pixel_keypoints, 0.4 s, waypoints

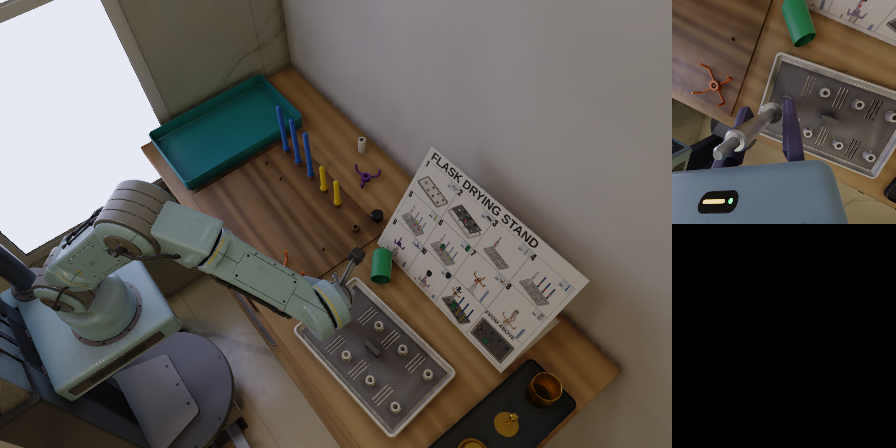R 18 138 1062, 22 -4 98, 95 24 -20, 36. Base. Camera 1145, -5 -54 -84

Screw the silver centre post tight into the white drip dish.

R494624528 B500500500
